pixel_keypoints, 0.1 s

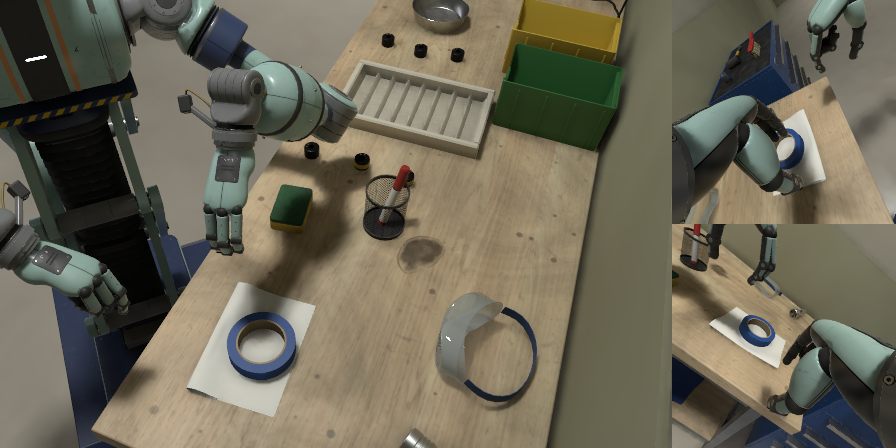R -346 119 924, 14 67 73, 95 11 -29, 32, tips 15 14 124, 15 79 125, 6 44 74, -10 40 66. L -170 6 978, 0 64 77, 11 -77 63, 60, tips 15 -9 124, 21 -84 126, 4 -84 125, -12 -84 121. Camera 1830, 2 -64 -77

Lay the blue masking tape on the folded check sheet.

done
